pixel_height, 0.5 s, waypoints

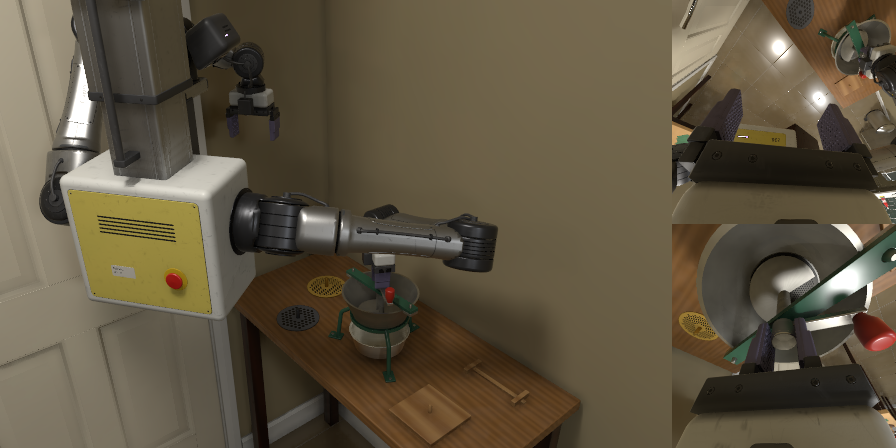R 107 848 1318, 0 100 1, 15 1 -99, 27. L -205 465 1390, 0 100 0, 97 0 -26, 94. Base. Camera 1069, -1 46 89, 100 1 0

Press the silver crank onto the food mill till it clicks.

R380279219500500500516 L253131604 B500500500
